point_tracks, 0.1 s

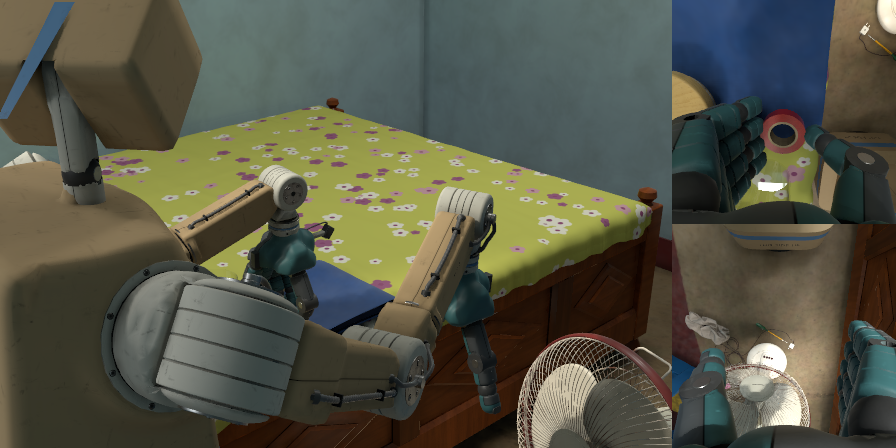R 175 234 1294, -6 94 33, -61 -29 73, 156, tips 0 -96 181, 43 93 184, 14 93 184, -14 93 184, -43 93 184. L -98 173 1619, 1 90 43, 62 33 -71, 53, tips 0 41 179, 43 -38 183, 14 -38 183, -14 -38 183, -43 -38 183. Camera 854, -3 -92 -39
0: (452.8, 301.4, 1.254)
1: (486.2, 394.7, 1.229)
2: (407.2, 347.5, 1.358)
3: (0.000, -0.096, 0.181)
4: (0.043, 0.093, 0.184)
5: (0.014, 0.093, 0.184)
6: (-0.014, 0.093, 0.184)
7: (-0.043, 0.093, 0.184)
10: (284.1, 256.2, 1.567)
11: (296.9, 317.1, 1.593)
12: (275.7, 302.2, 1.645)
13: (0.000, 0.041, 0.179)
14: (0.043, -0.038, 0.183)
15: (0.014, -0.038, 0.183)
16: (-0.014, -0.038, 0.183)
17: (-0.043, -0.038, 0.183)

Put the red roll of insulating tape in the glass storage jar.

0: (452.8, 301.4, 1.255)
1: (486.2, 394.7, 1.229)
2: (407.2, 347.5, 1.359)
10: (284.3, 256.0, 1.567)
11: (295.0, 315.4, 1.597)
12: (278.1, 303.6, 1.639)
13: (0.000, 0.026, 0.177)
14: (0.043, -0.031, 0.182)
15: (0.014, -0.031, 0.182)
16: (-0.014, -0.031, 0.182)
17: (-0.043, -0.031, 0.182)
